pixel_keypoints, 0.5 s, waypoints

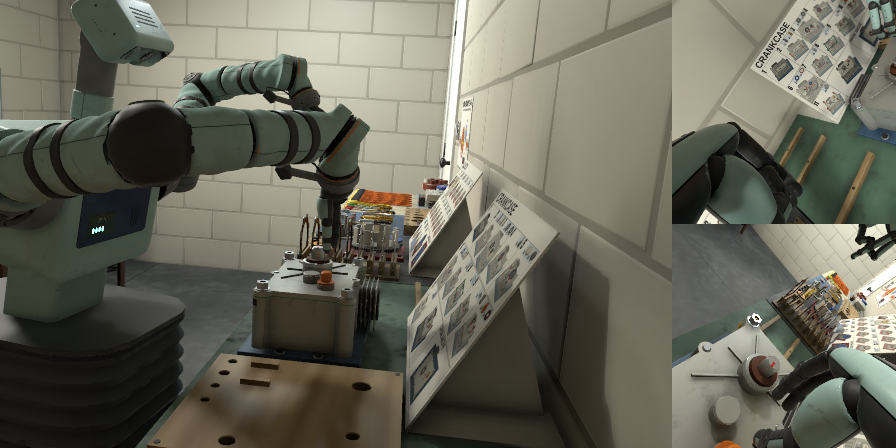R -13 31 974, -6 98 19, 7 -18 98, 28, tips 12 19 104, 18 60 106, 3 60 105. L -31 -140 1285, -6 98 18, -89 -14 44, 0, tips 18 -37 67, 14 -40 105, 5 -37 62. Camera 1241, 6 -98 -18

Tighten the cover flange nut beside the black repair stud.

R515453438506575440514564436t500500500 L488316500481401500489402500t500500500i500499500m500500500
